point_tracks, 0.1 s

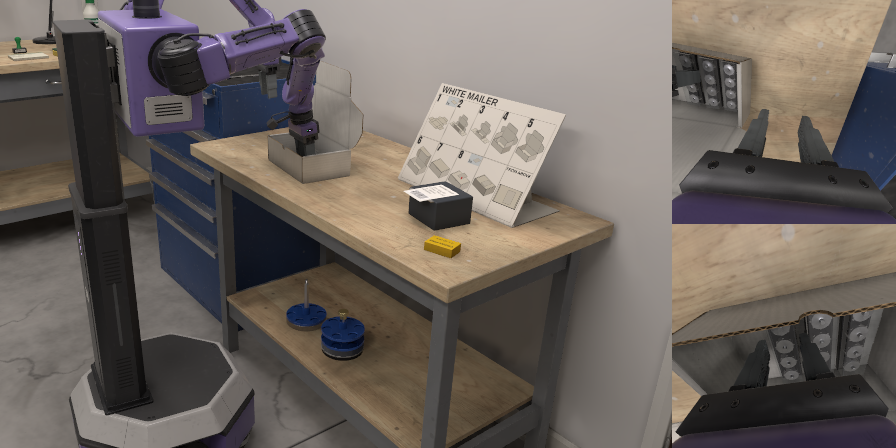R -86 -187 2002, 10 88 46, -48 -36 80, 43. L -210 -414 2126, 5 90 44, -48 -36 80, 43. Base. Camera 670, 2 -92 -40
0: (300.9, 120.8, 1.947)
1: (310.8, 162.6, 1.977)
2: (301.2, 156.4, 2.027)
10: (264.3, 52.5, 2.074)
11: (264.0, 89.0, 2.151)
12: (272.1, 93.1, 2.101)
base: (0.000, 0.000, 0.000)

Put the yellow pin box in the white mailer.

0: (301.2, 99.3, 1.920)
1: (311.3, 142.0, 1.950)
2: (301.4, 136.3, 2.000)
10: (264.2, 52.4, 2.073)
11: (263.9, 88.9, 2.151)
12: (272.0, 93.1, 2.101)
